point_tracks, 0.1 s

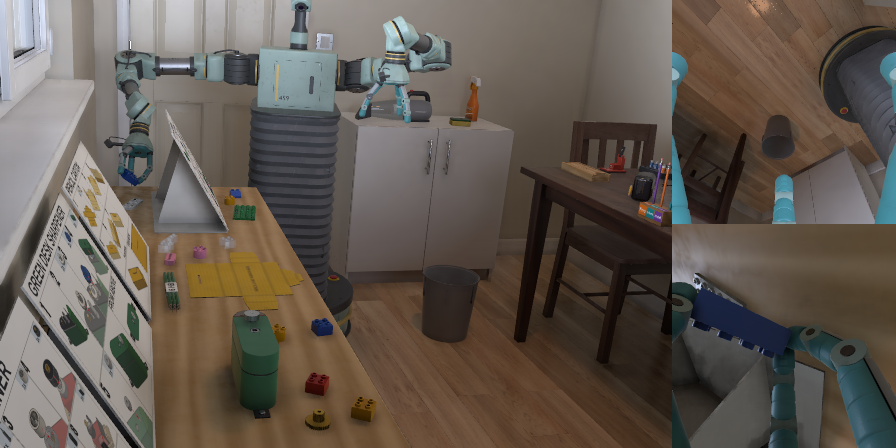R -620 -138 2218, 1 94 -33, 32 31 89, 45, tips 0 -75 146, 7 4 147, -8 4 147. L 161 -328 2147, -7 95 29, -99 -5 -9, 142, tips 0 82 147, 71 -41 147, -71 -41 147. Base. Camera 598, 7 -95 -29
0: (137.3, 143.2, 2.257)
1: (128.0, 174.5, 2.188)
2: (140.1, 182.2, 2.247)
3: (0.000, -0.075, 0.146)
4: (0.007, 0.004, 0.147)
5: (-0.008, 0.004, 0.147)
10: (392.8, 72.4, 2.112)
11: (362.0, 111.4, 2.139)
12: (415.6, 114.8, 2.154)
13: (0.000, 0.082, 0.147)
14: (0.071, -0.041, 0.147)
15: (-0.071, -0.041, 0.147)
base: (0.000, 0.000, 0.000)

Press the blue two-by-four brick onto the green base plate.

0: (137.2, 143.9, 2.259)
1: (129.3, 176.4, 2.198)
2: (141.2, 181.5, 2.239)
3: (0.000, -0.070, 0.147)
4: (0.004, 0.002, 0.146)
5: (-0.007, 0.001, 0.145)
10: (392.8, 72.4, 2.112)
11: (362.0, 111.4, 2.139)
12: (415.6, 114.9, 2.154)
